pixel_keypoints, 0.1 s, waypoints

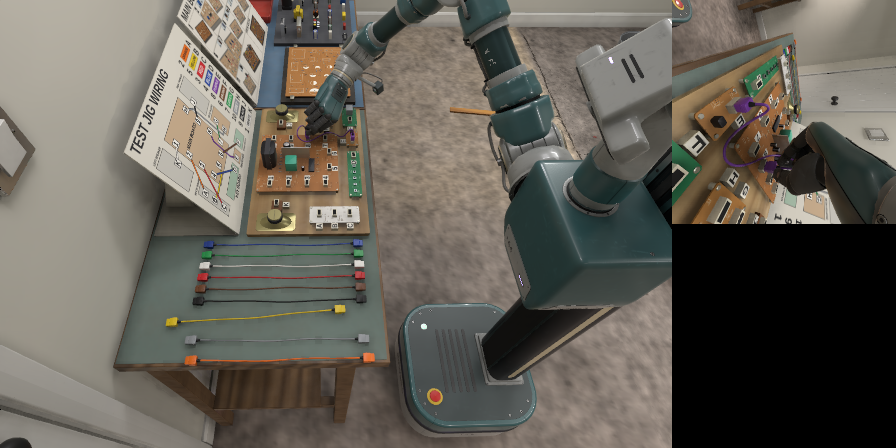R -67 -246 1033, -70 46 55, 3 78 -62, 0, tips 15 38 124, 16 56 126, 6 44 75, -10 40 66, -21 39 60. Base. Camera 1550, 1 -57 -82

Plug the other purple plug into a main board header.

R505314501473353502473360502t500500500i500500500m500500500r500501499l500500500 B500500500
